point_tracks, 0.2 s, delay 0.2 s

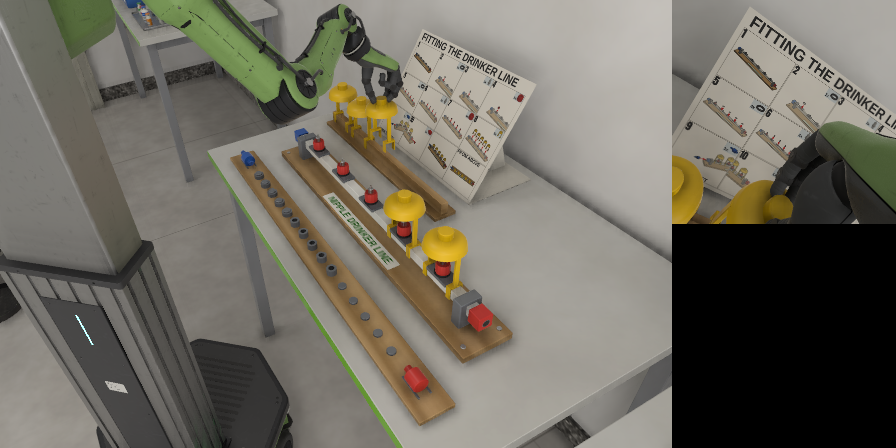R 110 -311 1309, 7 79 61, 94 -25 21, 20, tips 15 28 125, 24 62 125, 6 64 125, -10 43 56. Base. Camera 786, -7 -77 -63
0: (378.8, 46.9, 1.235)
1: (372.4, 97.2, 1.305)
2: (387.6, 93.8, 1.313)
3: (0.015, 0.028, 0.125)
4: (0.024, 0.062, 0.125)
5: (0.006, 0.064, 0.125)
6: (-0.010, 0.043, 0.056)
base: (0.000, 0.000, 0.000)

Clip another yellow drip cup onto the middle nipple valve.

0: (380.6, 26.8, 1.203)
1: (376.1, 78.2, 1.277)
2: (386.4, 76.7, 1.279)
3: (0.016, 0.042, 0.121)
4: (0.023, 0.056, 0.123)
5: (0.006, 0.056, 0.122)
base: (0.000, 0.000, 0.001)
